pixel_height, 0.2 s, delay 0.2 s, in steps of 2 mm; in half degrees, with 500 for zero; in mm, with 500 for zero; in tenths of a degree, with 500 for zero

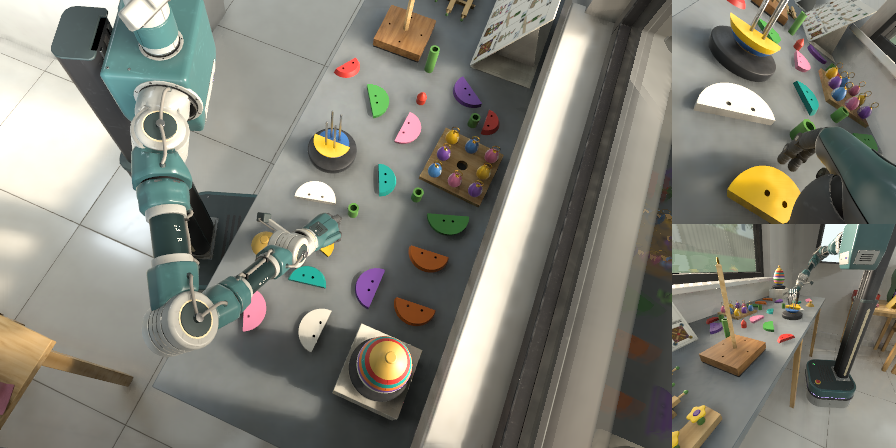R 6 1240 470, 6 100 7, 68 -10 73, 65, tips 15 7 125, 24 86 126, 7 87 125, -10 40 66, -21 39 60. Base. Camera 2061, 3 93 38, 100 -4 0

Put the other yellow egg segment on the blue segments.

R320235410500500500501t500500500i500500500m500500500r500500500l500500500 B500500500
